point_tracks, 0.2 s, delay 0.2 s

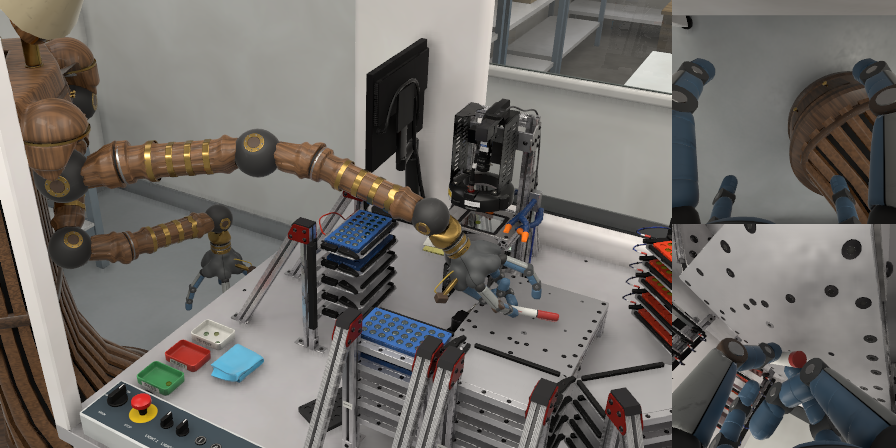R 390 182 1742, 67 70 25, 19 -49 85, 12, tips 0 -18 179, -26 0 114, 0 14 177, -60 0 179. L -333 230 2361, 0 87 50, 23 48 -84, 195, tips 0 110 179, 110 0 179, 0 -110 179, -110 0 179. Camera 1950, -1 -87 -49
0: (476.9, 267.7, 1.712)
1: (510.5, 308.9, 1.728)
2: (510.5, 300.5, 1.756)
3: (0.000, -0.018, 0.179)
4: (-0.026, 0.000, 0.114)
5: (0.000, 0.014, 0.177)
6: (-0.060, 0.000, 0.179)
10: (221.7, 265.7, 2.302)
11: (229.0, 320.2, 2.270)
12: (220.7, 279.9, 2.452)
13: (0.000, 0.110, 0.179)
14: (0.110, 0.000, 0.179)
15: (0.000, -0.110, 0.179)
16: (-0.110, 0.000, 0.179)

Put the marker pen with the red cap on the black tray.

0: (475.8, 266.1, 1.711)
1: (509.1, 306.0, 1.733)
2: (509.1, 300.8, 1.750)
3: (0.000, -0.014, 0.177)
5: (0.000, 0.009, 0.175)
6: (-0.059, 0.000, 0.179)
10: (221.6, 265.7, 2.302)
11: (229.0, 320.1, 2.271)
12: (220.8, 279.9, 2.453)
